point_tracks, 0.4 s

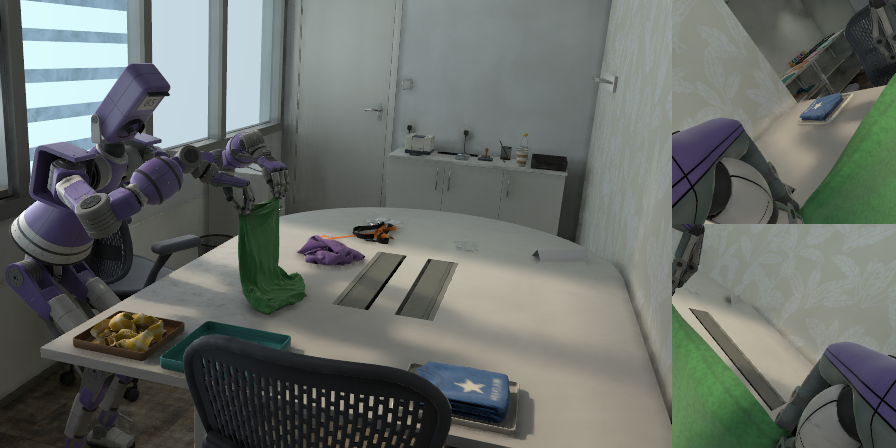R -269 -41 1986, 27 91 31, 94 -32 12, 0, tips 10 39 124, 19 51 126, 3 52 127, -13 47 122. L -193 -96 2210, 18 98 1, -66 11 74, 0, tips 16 -40 126, 19 -53 126, 5 -49 127, -12 -47 122. Base. Camera 782, 6 -96 -26
0: (230.4, 170.8, 1.948)
1: (240.1, 210.1, 1.984)
2: (246.6, 208.0, 1.987)
3: (0.010, 0.039, 0.124)
4: (0.019, 0.051, 0.126)
5: (0.003, 0.052, 0.127)
6: (-0.013, 0.047, 0.122)
10: (269.3, 157.5, 2.208)
11: (274.0, 194.1, 2.217)
12: (277.7, 193.2, 2.202)
13: (0.016, -0.040, 0.126)
14: (0.019, -0.053, 0.126)
15: (0.005, -0.049, 0.127)
16: (-0.012, -0.047, 0.122)
base: (0.000, 0.000, 0.000)

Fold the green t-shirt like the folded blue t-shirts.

0: (217.8, 183.5, 1.976)
1: (223.5, 222.7, 2.010)
2: (230.1, 221.2, 2.014)
3: (0.017, 0.063, 0.114)
4: (0.020, 0.036, 0.119)
5: (0.005, 0.041, 0.121)
6: (-0.012, 0.048, 0.122)
10: (255.4, 169.0, 2.227)
11: (257.7, 205.2, 2.244)
12: (261.2, 205.1, 2.229)
13: (0.018, -0.070, 0.114)
14: (0.019, -0.035, 0.119)
15: (0.005, -0.040, 0.122)
